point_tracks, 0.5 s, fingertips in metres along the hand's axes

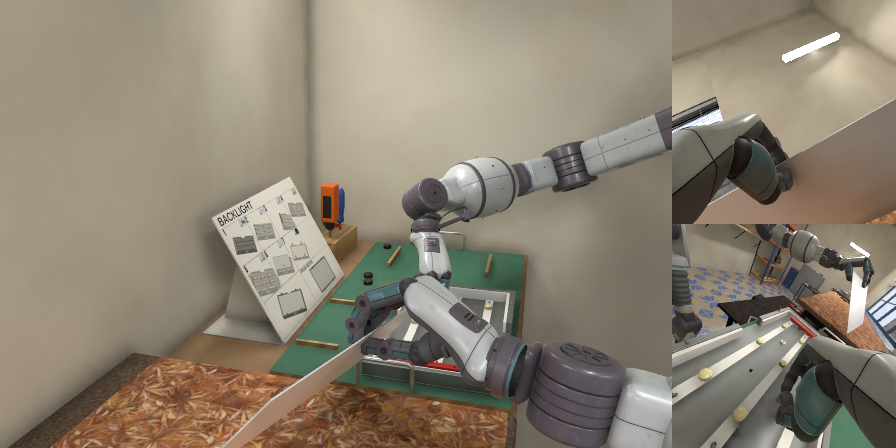R 221 189 1366, 1 96 28, -5 28 -96, 0, tips 24 48 133, 28 66 136, 8 54 92. L 40 139 767, -73 36 59, 43 90 -1, 0, tips 21 -46 152, 29 -62 153, 7 -64 153. Base. Camera 599, -1 -96 -28
0: (436.5, 257.0, 1.332)
1: (434.0, 306.2, 1.375)
2: (434.9, 309.9, 1.356)
3 thumb: (0.024, 0.048, 0.133)
4 index: (0.028, 0.066, 0.136)
5 middle: (0.008, 0.054, 0.092)
10: (447.6, 307.8, 0.696)
11: (370.8, 341.6, 0.767)
12: (363.9, 327.0, 0.767)
13 thumb: (0.021, -0.046, 0.152)
14 index: (0.029, -0.062, 0.153)
15 middle: (0.007, -0.064, 0.153)
base: (0.000, 0.000, 0.000)

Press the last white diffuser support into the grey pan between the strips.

0: (418.0, 247.2, 1.294)
1: (416.3, 296.6, 1.344)
2: (416.6, 301.7, 1.320)
3 thumb: (0.024, 0.040, 0.133)
4 index: (0.026, 0.076, 0.136)
5 middle: (0.008, 0.054, 0.093)
10: (448.0, 307.7, 0.696)
11: (371.0, 341.2, 0.766)
12: (364.1, 326.7, 0.767)
13 thumb: (0.024, -0.071, 0.142)
14 index: (0.029, -0.040, 0.141)
15 middle: (0.007, -0.055, 0.148)
